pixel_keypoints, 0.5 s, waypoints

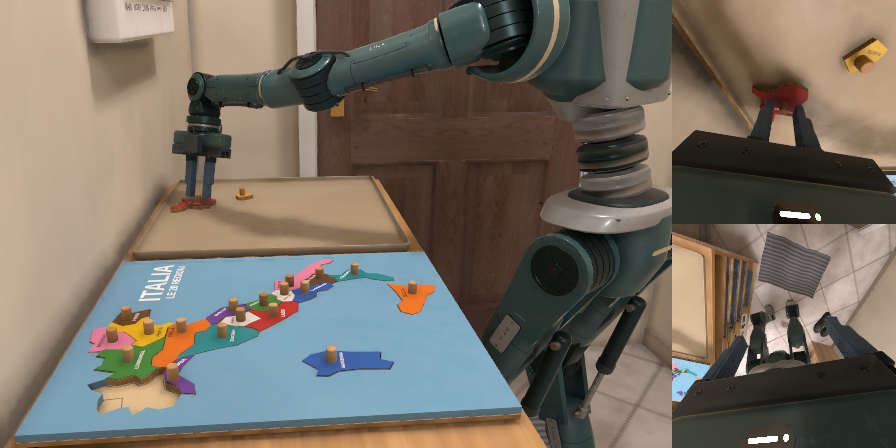R 370 -413 1364, 0 95 32, 81 -19 55, 110. L -282 -66 1263, -9 99 7, 94 11 -32, 27. Base. Camera 375, 0 -95 -32

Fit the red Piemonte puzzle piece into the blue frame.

R669140500 L367366502367454505359453498 B500500500
